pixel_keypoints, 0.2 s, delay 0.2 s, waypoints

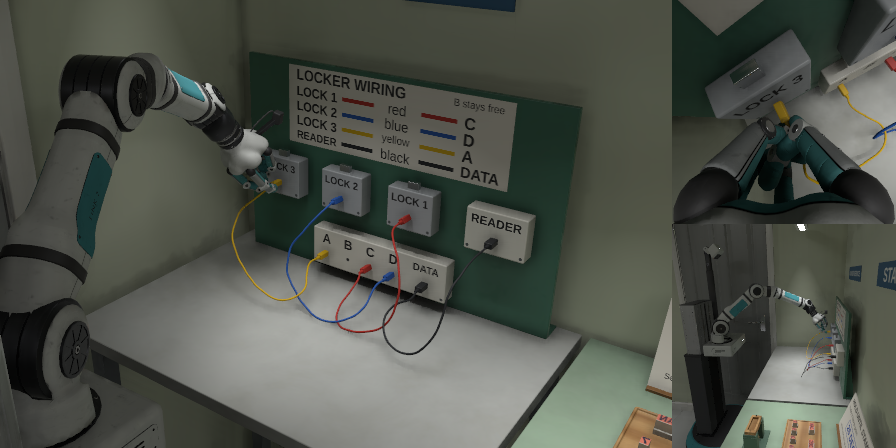R -139 -92 1623, 45 53 72, -36 85 -39, 17, tips 0 20 121, -21 6 83, 9 12 148, -9 12 150, 11 14 100. Base. Camera 788, 1 -91 -41

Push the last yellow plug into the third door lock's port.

R402386497436428496430445498t500507488i501501508m494495497r506494497l506495495
